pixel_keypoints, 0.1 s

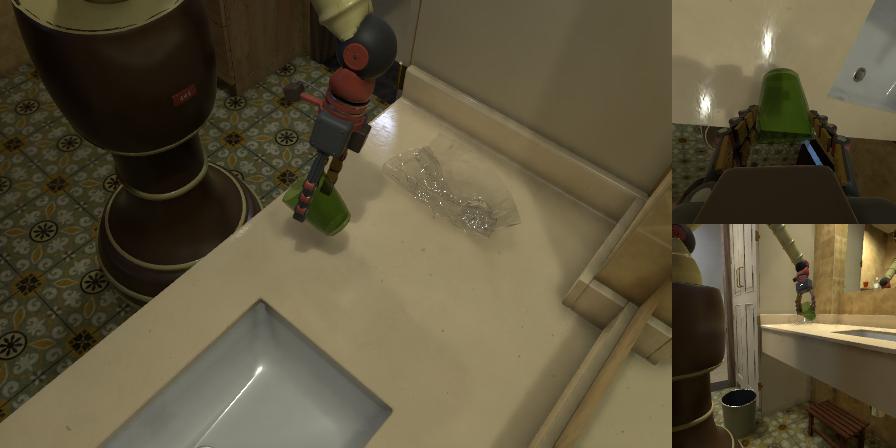R -41 -46 934, -29 69 67, -33 58 -74, 80. Camera 1623, 3 -59 -81

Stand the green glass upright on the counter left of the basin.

R501382497479440492465487496
